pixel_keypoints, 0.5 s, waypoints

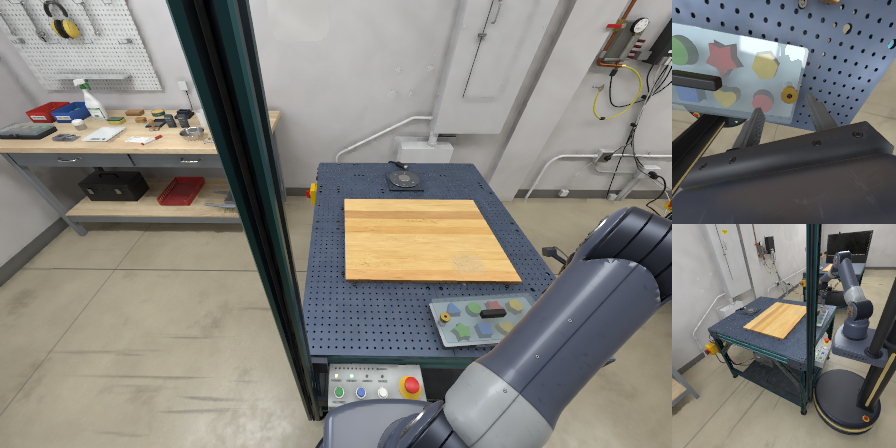R 597 230 734, 1 73 68, 86 -35 36, 61. Base. Head 0 43. Camera 776, 0 -73 -68

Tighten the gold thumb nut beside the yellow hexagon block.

R734590373695643382715619393 B500500500
